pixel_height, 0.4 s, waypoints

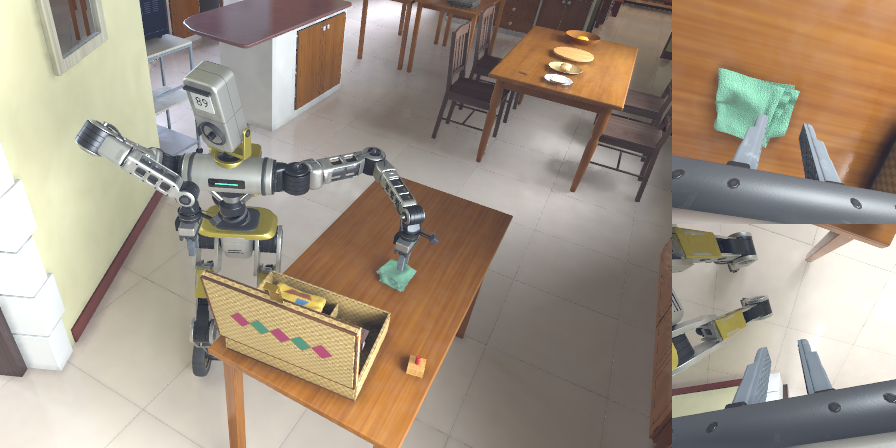R -369 1087 1272, 0 100 0, -1 0 -100, 32. L 328 1173 1360, 0 100 0, -48 0 -88, 36. Base. Camera 1287, 5 60 80, 100 -8 0

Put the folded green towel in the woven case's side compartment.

R193247200 L401264108500500499500 B500500500
